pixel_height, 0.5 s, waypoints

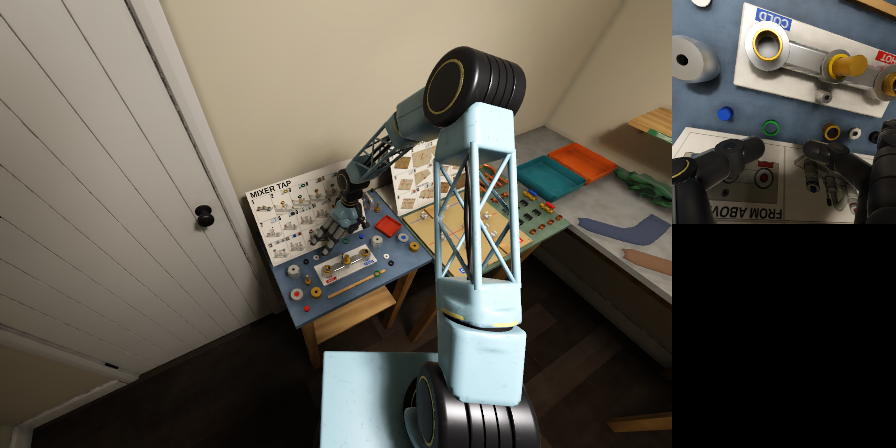R 30 853 643, -9 99 -7, -78 -12 -62, 41, tips 0 -33 158, 30 119 162, 0 31 160, -30 124 157. Base. Camera 905, 0 77 64, 100 0 0

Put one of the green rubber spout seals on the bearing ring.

R344236033504507496498t500500500i500506495m500497499r500500499
